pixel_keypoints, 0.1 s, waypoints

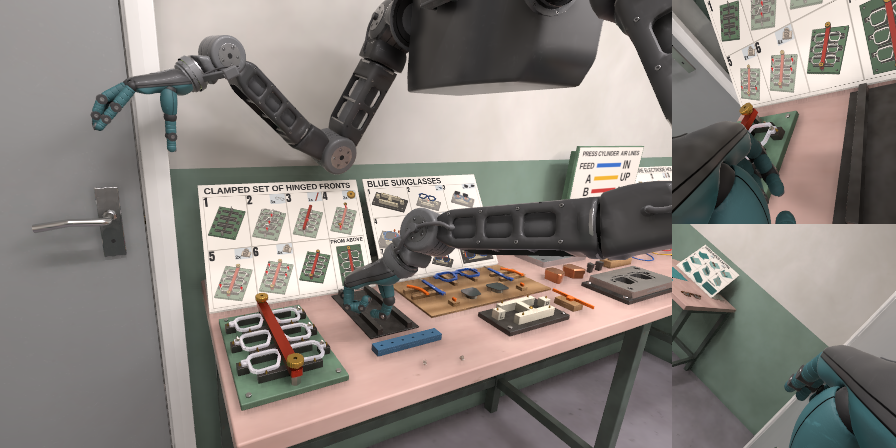R -352 -158 647, -33 94 11, -73 -18 -66, 96, tips 15 -12 123, 21 106 124, 4 106 125, -13 107 122. L 57 181 704, -5 96 28, 89 16 -42, 7, tips 18 -31 106, 18 -63 108, 7 -43 74, -10 -41 66. Base. Camera 422, 3 -96 -27

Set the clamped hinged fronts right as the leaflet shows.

R321266499336381500265348499 L582567477583655486569655468t500500500i500500500m500500500r500500500 B501500500
